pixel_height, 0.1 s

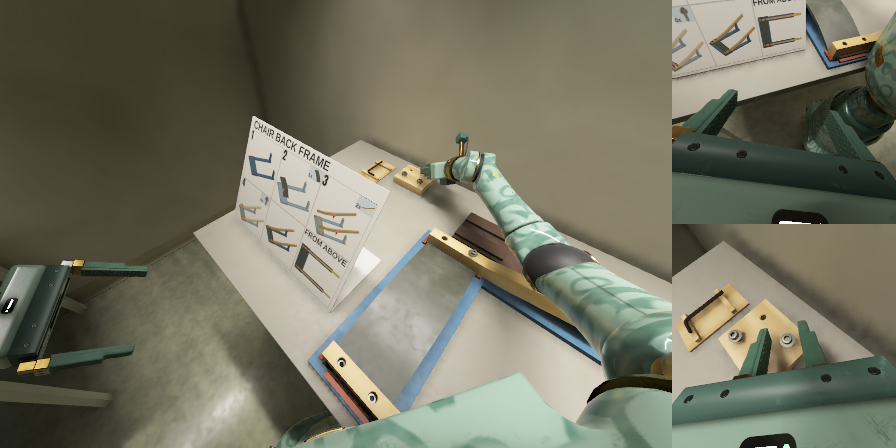R 319 453 642, -17 59 79, 98 0 21, 34. L -311 339 129, 74 61 31, 30 11 -95, 110. Base. Head -14 49. Camera 511, 0 75 66, 100 0 0

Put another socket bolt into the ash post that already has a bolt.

R427172045500500500500 B500500500 E500500
